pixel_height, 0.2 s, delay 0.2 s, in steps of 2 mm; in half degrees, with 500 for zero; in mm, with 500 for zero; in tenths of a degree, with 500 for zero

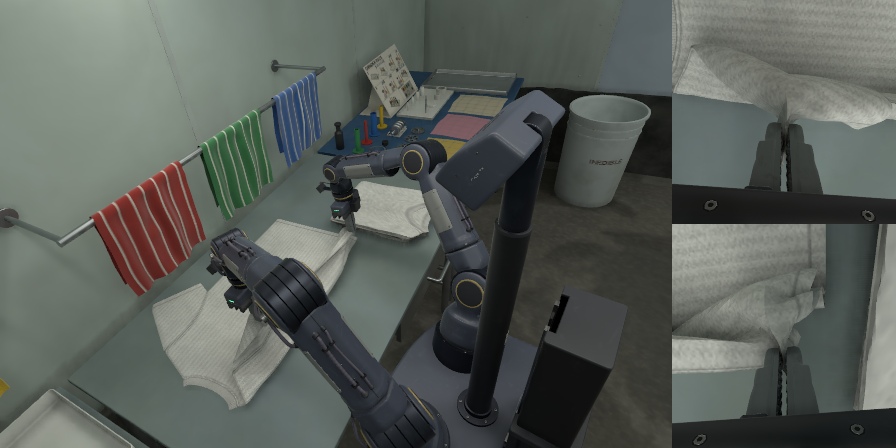R -41 857 1074, 11 99 -6, 48 0 88, 4. L -280 792 673, 7 100 -4, 49 0 87, 4. Base. Camera 1772, -7 61 79, 99 11 0

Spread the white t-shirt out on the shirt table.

R343227451496500493497 L243312477498500496496
